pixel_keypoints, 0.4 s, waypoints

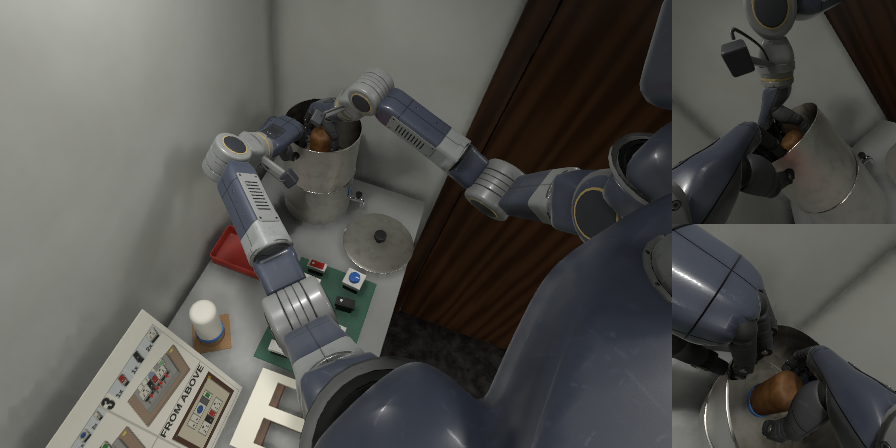R -34 -197 992, -9 58 81, -60 -68 42, 73, tips 15 3 124, 21 91 125, 4 91 125, -13 91 122, -28 92 108. L -84 -159 927, 16 20 97, -50 86 -10, 0, tips 15 -39 124, 20 -53 125, 4 -55 124, -12 -65 120, -27 -77 109. Base. Camera 1638, 9 -58 -81

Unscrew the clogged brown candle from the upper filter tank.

R487311501490392498478355504t500500500i500500500m500500500r500500500l500501500 L445357501459395501462387500t506476489i500507498m501513493r500505498l498503500 B500500500
